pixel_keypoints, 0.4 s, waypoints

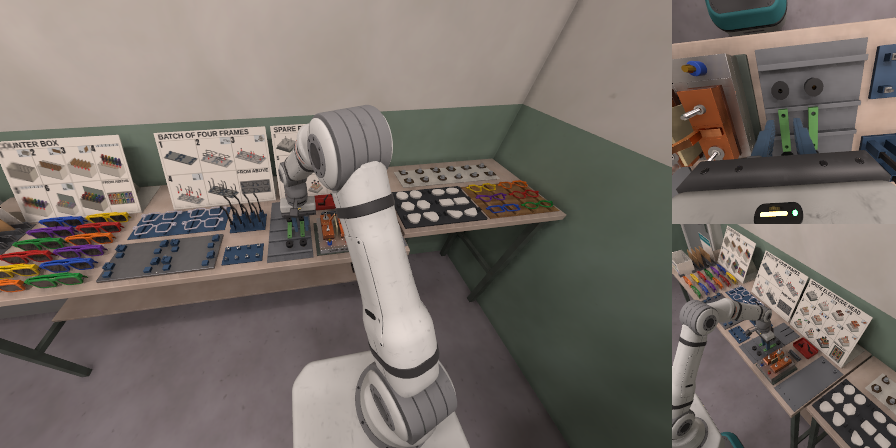R -123 12 804, 0 72 70, -99 10 -10, 26. Base. Camera 616, 0 -71 -70

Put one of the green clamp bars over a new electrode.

R462472523471508521459511521
